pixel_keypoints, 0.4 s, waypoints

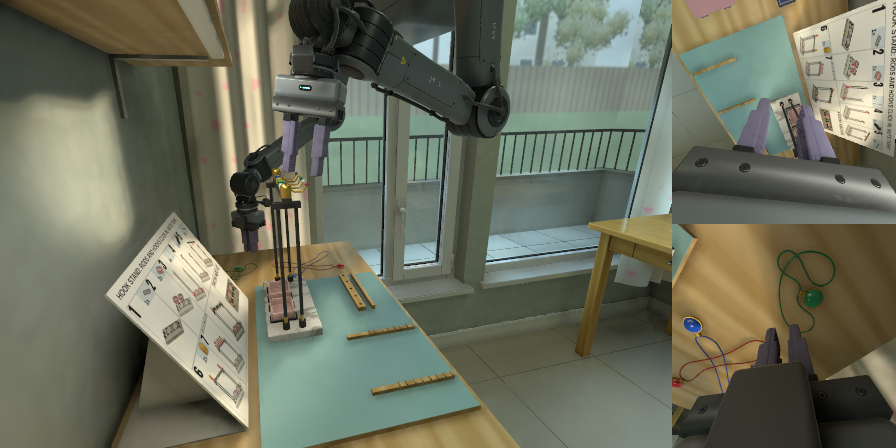R -273 76 1097, 2 95 30, -93 -9 35, 14. L -50 -88 515, -13 96 24, -96 -18 22, 34. Base. Camera 472, -2 -95 -30

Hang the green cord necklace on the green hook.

R413512516421565516412563515 L475287500 B500500500
